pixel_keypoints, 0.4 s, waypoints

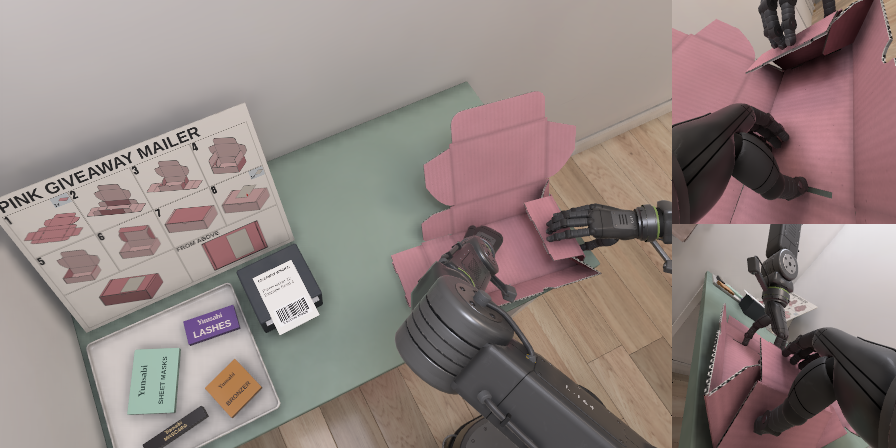R 431 33 968, -54 33 78, -84 -29 -46, 74, tips 12 -4 104, 19 83 105, 3 82 105, -11 82 102, -23 81 89. L 281 68 1004, 5 42 91, -54 78 -33, 46, tips 13 -10 104, 18 -69 105, 3 -68 105, -11 -69 102, -23 -71 92. Base. Camera 1738, 0 -41 -91

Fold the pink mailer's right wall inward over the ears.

R803496491755534493724513499t501501500i498497501m500499500r500500500l500501500 L655515509635572509649535507t501496500i500500500m499495502r500500500l500500500 B500500500
